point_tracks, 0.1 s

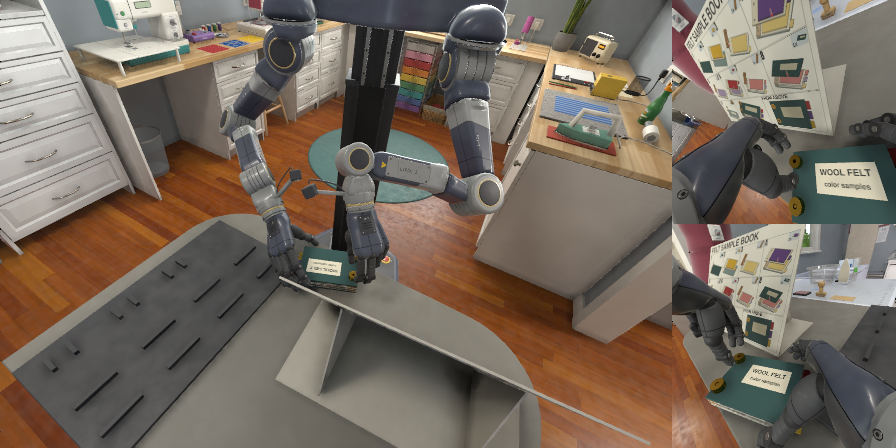R -59 91 724, 63 65 42, -10 61 -78, 96, tips 16 -19 118, 21 116 118, 4 114 121, -12 118 115, -28 113 96. L 45 99 677, -7 72 69, -33 -67 66, 37, tips 15 -21 125, 24 -72 125, 7 -73 126, -10 -41 66, -21 -39 60. Base. Camera 597, 7 -72 -69
0: (274.6, 228.6, 0.673)
1: (314.3, 244.6, 0.769)
2: (306.2, 279.1, 0.678)
3: (0.016, -0.019, 0.118)
4: (0.021, 0.116, 0.118)
5: (0.004, 0.114, 0.121)
6: (-0.012, 0.118, 0.115)
7: (-0.028, 0.113, 0.096)
10: (362.5, 229.4, 0.594)
11: (350.7, 257.7, 0.696)
12: (360.1, 277.1, 0.658)
13: (0.015, -0.021, 0.125)
14: (0.024, -0.072, 0.125)
15: (0.007, -0.073, 0.126)
16: (-0.010, -0.041, 0.066)
17: (-0.021, -0.039, 0.060)
base: (0.000, 0.000, 0.000)

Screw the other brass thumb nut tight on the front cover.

0: (274.7, 228.3, 0.673)
1: (314.3, 244.4, 0.769)
2: (306.2, 278.8, 0.678)
3: (0.015, -0.019, 0.118)
4: (0.021, 0.114, 0.119)
6: (-0.012, 0.115, 0.117)
10: (361.7, 231.7, 0.595)
11: (349.8, 260.0, 0.696)
12: (359.9, 279.2, 0.659)
13: (0.014, -0.021, 0.124)
14: (0.024, -0.072, 0.126)
16: (-0.010, -0.041, 0.065)
